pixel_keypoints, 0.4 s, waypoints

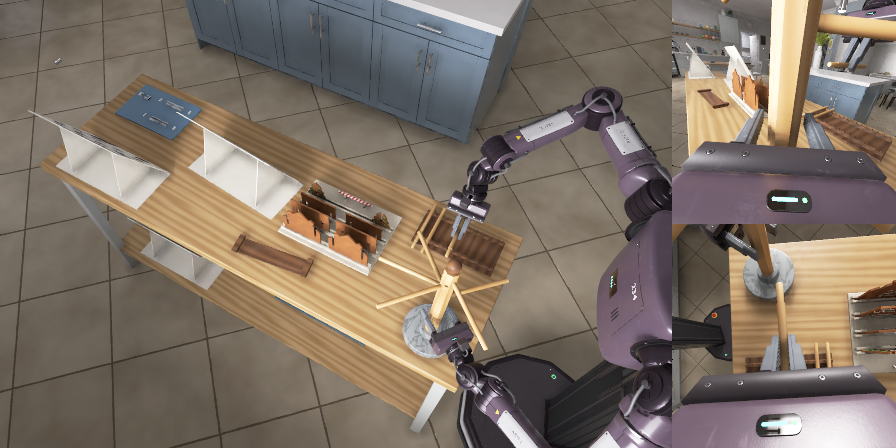R 362 29 1503, -21 82 53, -88 -40 27, 11. L 286 246 1455, -38 -77 51, 93 -33 19, 58. Base. Camera 2375, -2 -54 -84

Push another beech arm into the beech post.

R642480438629535442623531440 L600685498612626493585623507 B500500500
